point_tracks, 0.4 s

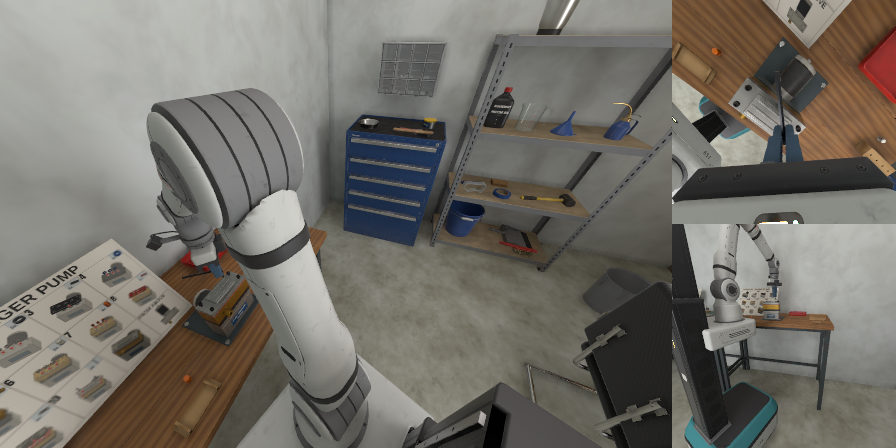R -328 132 622, 0 76 65, -45 -58 68, 4. Base. Head -51 40. Camera 1496, 0 -76 -64
0: (199.9, 239.5, 0.545)
1: (217.2, 273.5, 0.614)
2: (216.4, 267.2, 0.631)
base: (0.000, 0.000, 0.000)
head: (-0.886, 0.701)

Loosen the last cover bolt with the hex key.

0: (183.4, 262.8, 0.486)
1: (205.4, 296.6, 0.557)
2: (203.3, 290.9, 0.569)
